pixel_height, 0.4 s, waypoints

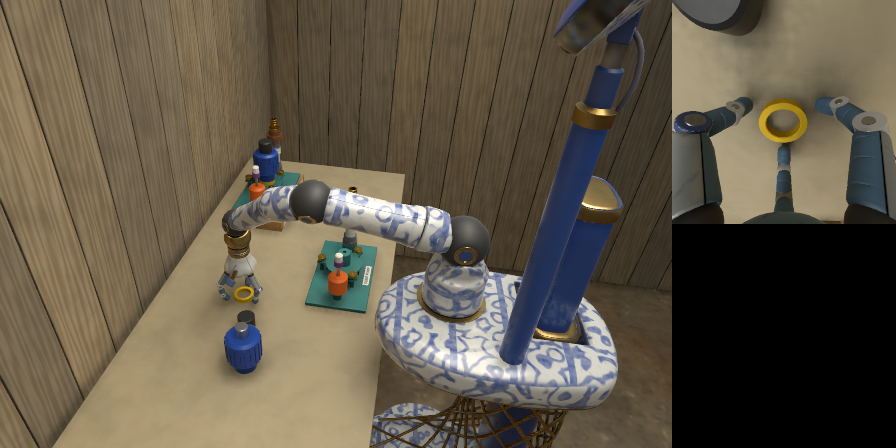R -244 1023 1097, 0 100 0, -79 0 61, 79, tips 0 -48 146, 41 24 147, -41 24 147. Base. Camera 1042, 2 57 82, 100 -3 0

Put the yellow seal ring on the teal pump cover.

R243292016500500500498t500502500i498499500m502499500 B500500500
